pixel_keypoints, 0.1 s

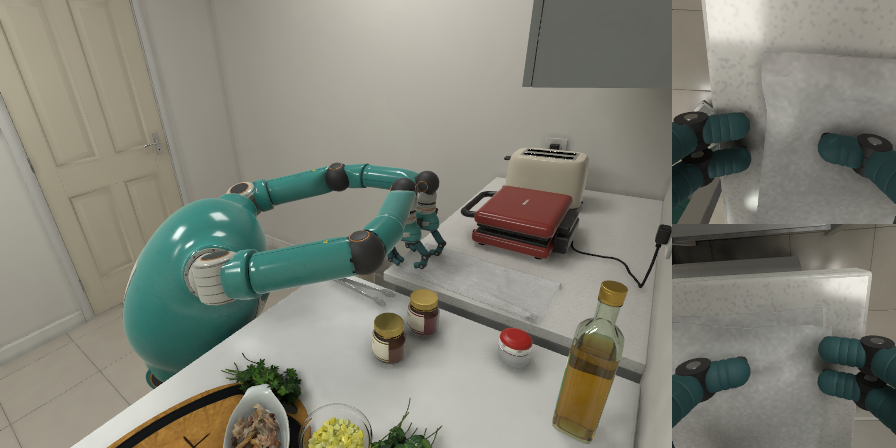R 214 123 1115, 12 91 39, -76 -17 63, 40, tips 0 -29 130, 12 28 131, -12 28 131. L 281 91 1206, 6 90 43, 77 23 -59, 40, tips 0 29 130, 12 -28 131, -12 -27 130. Camera 614, -7 -90 -43

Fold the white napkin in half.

R568498506579556508561549507t500500500i500500500m500499499 L587490500595545498576537503t500500501i500500500m500500500
